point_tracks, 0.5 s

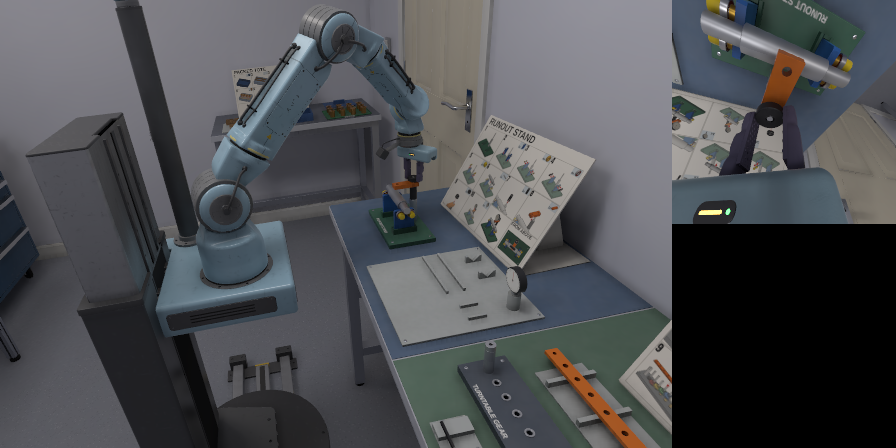R 205 -138 1226, 8 88 47, -70 -28 66, 29. Base. Camera 611, -8 -88 -46
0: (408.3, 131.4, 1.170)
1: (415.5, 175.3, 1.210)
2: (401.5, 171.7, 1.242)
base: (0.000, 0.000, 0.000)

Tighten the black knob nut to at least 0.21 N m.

0: (413.1, 130.9, 1.173)
1: (411.5, 175.3, 1.214)
2: (414.2, 170.6, 1.243)
